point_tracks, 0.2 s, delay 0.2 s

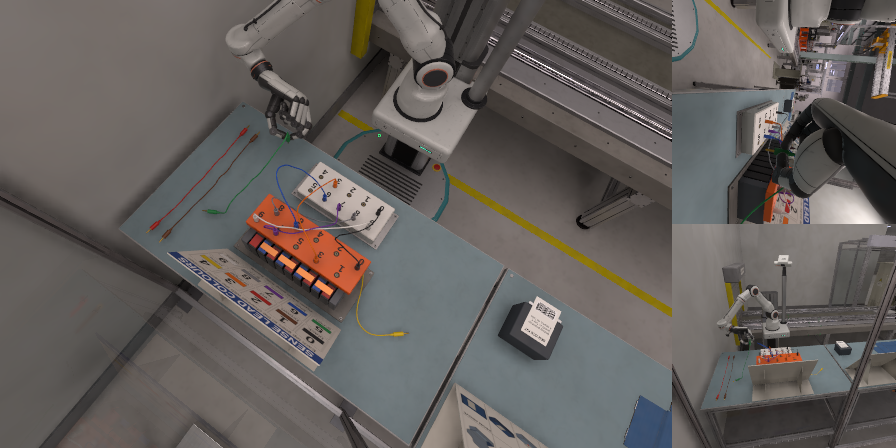R -142 -251 1122, -7 97 21, 100 8 -6, 0, tips 24 50 155, 26 77 157, 9 64 89, -14 61 80, -32 59 72. Base. Camera 1113, 5 -35 -94
0: (289.5, 97.6, 1.096)
1: (284.6, 139.2, 1.122)
2: (291.2, 139.6, 1.121)
3: (0.024, 0.050, 0.155)
4: (0.026, 0.077, 0.157)
5: (0.009, 0.064, 0.089)
6: (-0.014, 0.061, 0.080)
7: (-0.032, 0.059, 0.072)
base: (0.000, 0.000, 0.000)

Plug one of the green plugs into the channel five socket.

0: (293.5, 114.0, 1.087)
1: (293.7, 156.0, 1.106)
2: (300.4, 155.5, 1.107)
3: (0.025, 0.056, 0.152)
4: (0.027, 0.071, 0.154)
6: (-0.014, 0.061, 0.079)
7: (-0.031, 0.059, 0.072)
